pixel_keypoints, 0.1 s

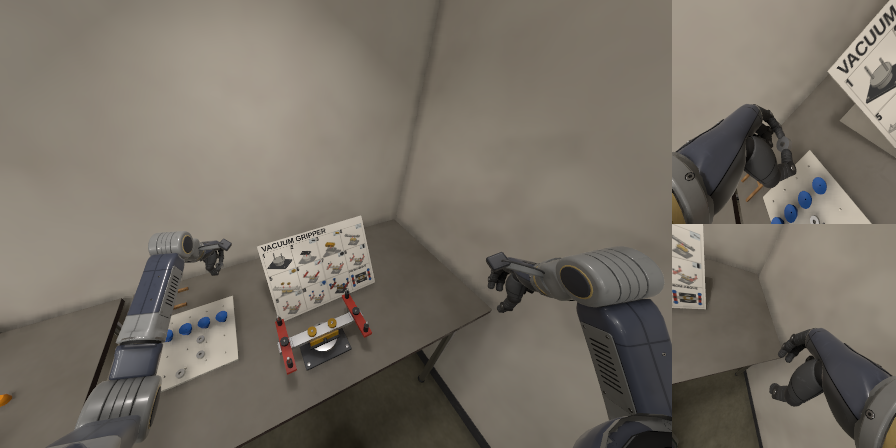R 366 161 502, 0 79 61, 33 -58 75, 44, tips 15 18 124, 24 76 125, 6 76 125, -10 40 66, -22 39 59. L -383 143 738, 0 79 62, 15 61 -78, 9, tips 18 -30 107, 18 -63 108, 6 -45 63, -10 -44 56, -22 -42 51. Base. Camera 801, 0 -79 -61

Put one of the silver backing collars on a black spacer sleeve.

R689550500664626495658587505t500500500i500500500m500501500r500500500l500500500 L388526498399569503400562493t500497498i500505498m500500500r500501500l501501500 B500500500
